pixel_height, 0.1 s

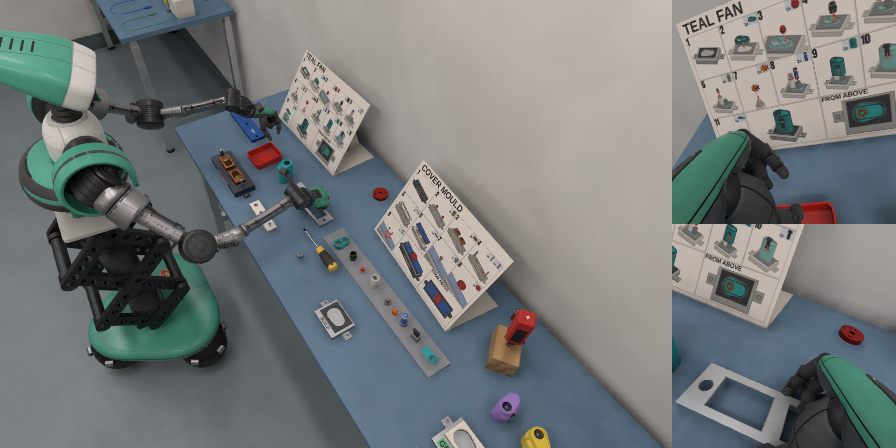R -72 1222 1095, -21 93 31, 82 -1 58, 36, tips 15 9 124, 15 76 125, 6 44 69, -9 40 61, -21 40 56. L -220 1139 1367, 24 96 -17, -58 0 -82, 17, tips 15 -24 124, 15 -70 125, 6 -43 74, -10 -41 66, -22 -39 59. Base. Camera 1237, 1 77 63, 100 -1 0

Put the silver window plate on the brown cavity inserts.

R311202015500500500486t501522498i502478495m500500498r500500498l501500499 L273132104500500500499t500500500i500500500m500500500r500500500l501500499 B500500500
